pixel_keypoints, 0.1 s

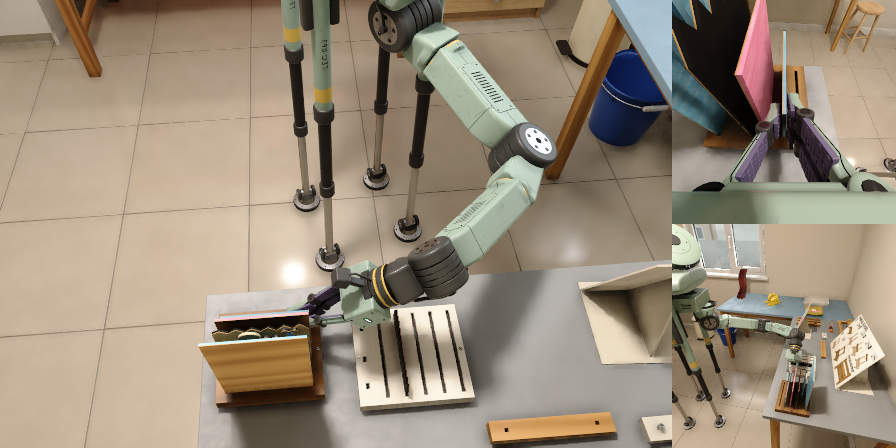R -54 152 943, -81 37 45, -8 -83 54, 8. Base. Camera 924, -1 -58 -81

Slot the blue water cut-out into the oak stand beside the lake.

R527603500466654498466624502 B500500500
